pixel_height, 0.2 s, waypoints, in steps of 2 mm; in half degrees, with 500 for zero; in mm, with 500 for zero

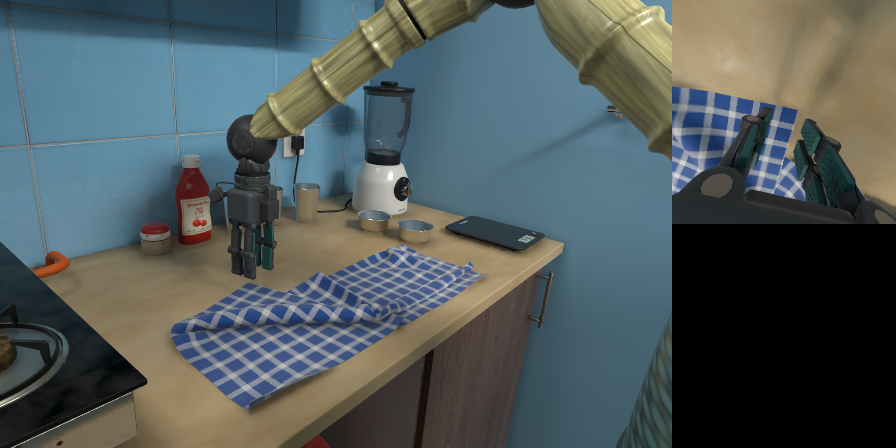R -139 358 818, 0 100 0, 50 0 87, 40. Camera 1233, 2 32 95, 100 -5 0

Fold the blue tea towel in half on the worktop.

R252278421500495500500
